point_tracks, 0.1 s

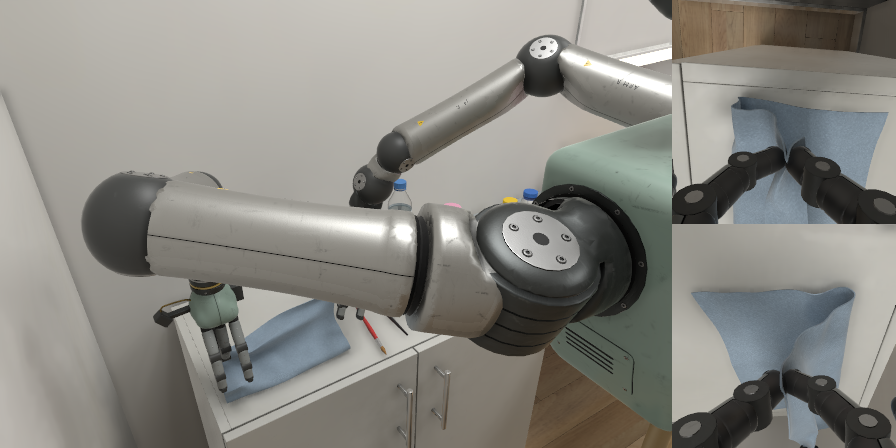R -7 134 993, -33 90 29, 46 42 -78, 0, tips 0 -6 145, 23 78 145, 0 6 148, -23 77 145. L -207 230 892, 4 87 49, -47 -41 78, 0, tips 0 10 145, 23 -77 145, 0 -6 146, -23 -78 145. Camera 1510, -5 -87 -49
0: (351.7, 236.6, 0.958)
1: (329.3, 287.0, 1.000)
2: (333.9, 292.3, 0.985)
3: (0.000, -0.006, 0.145)
4: (0.023, 0.078, 0.145)
5: (0.000, 0.006, 0.148)
6: (-0.023, 0.077, 0.145)
10: (210.4, 296.8, 0.834)
11: (219.4, 346.4, 0.900)
12: (222.6, 353.2, 0.885)
13: (0.000, 0.010, 0.145)
14: (0.023, -0.077, 0.145)
15: (0.000, -0.006, 0.146)
16: (-0.023, -0.078, 0.145)

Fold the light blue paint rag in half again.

0: (348.4, 240.8, 0.985)
1: (326.3, 289.3, 1.028)
2: (330.7, 294.5, 1.013)
3: (0.000, 0.013, 0.135)
5: (0.000, -0.024, 0.130)
6: (-0.023, 0.078, 0.145)
10: (208.6, 298.8, 0.853)
11: (217.1, 347.2, 0.920)
12: (220.3, 353.9, 0.904)
13: (0.000, -0.008, 0.136)
14: (0.023, -0.078, 0.144)
15: (0.000, 0.019, 0.132)
16: (-0.023, -0.077, 0.145)
